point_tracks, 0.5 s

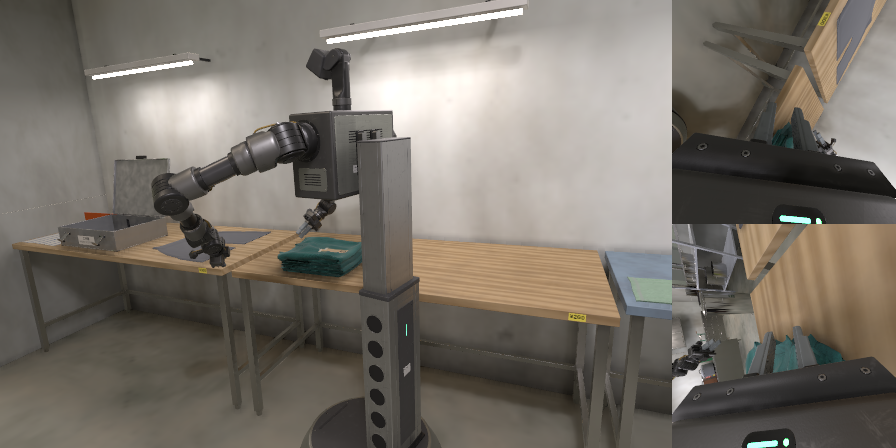R -185 51 2203, -67 71 -22, 34 56 76, 26. L -459 149 1742, -1 42 91, -7 -90 42, 23. Base. Camera 646, -6 -97 -23
0: (315.0, 216.6, 2.230)
1: (297.3, 230.5, 2.186)
2: (300.8, 235.3, 2.221)
10: (215.1, 248.9, 1.633)
11: (222.5, 254.8, 1.751)
12: (222.1, 264.7, 1.733)
base: (0.000, 0.000, 0.000)

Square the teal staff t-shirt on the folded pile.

0: (313.8, 213.3, 2.226)
1: (296.9, 228.7, 2.188)
2: (300.7, 232.8, 2.224)
10: (215.0, 248.9, 1.633)
11: (222.4, 254.8, 1.751)
12: (222.0, 264.7, 1.733)
